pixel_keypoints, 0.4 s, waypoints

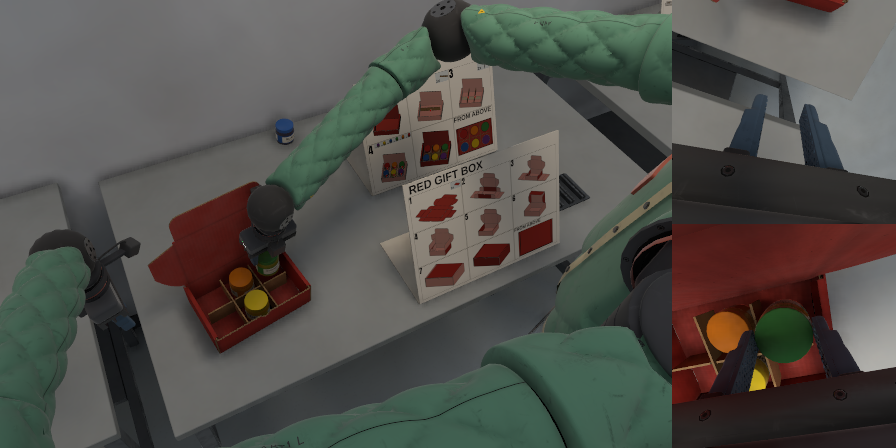R -155 65 1162, -15 45 88, 82 -44 37, 52. L -384 164 939, 8 54 84, 57 66 -48, 32. Base. Camera 1076, 4 -61 -80

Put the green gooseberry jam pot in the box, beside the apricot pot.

R432519522419562522442543518 L256590500 B500500500
